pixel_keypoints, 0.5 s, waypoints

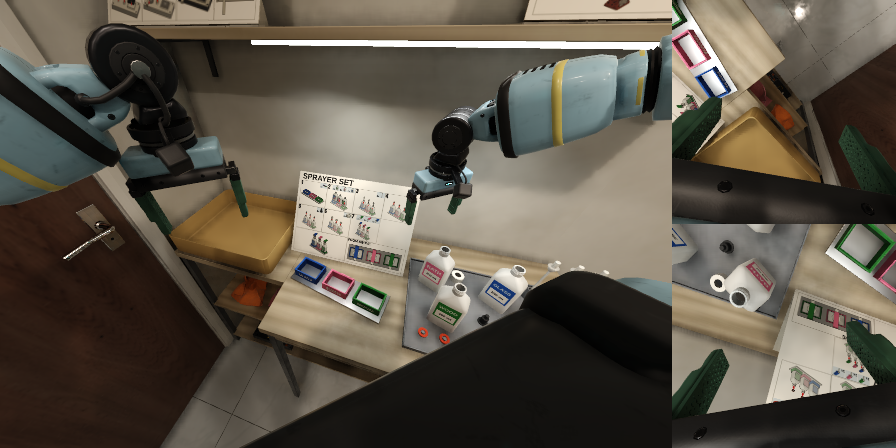R 238 -26 562, 6 71 70, -96 22 -14, 110. L -219 -12 377, 0 76 65, -93 24 -28, 110. Base. Camera 638, 0 -76 -65

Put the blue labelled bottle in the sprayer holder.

R652398448660457445606470483 L336382498326501499410474499 B500500500
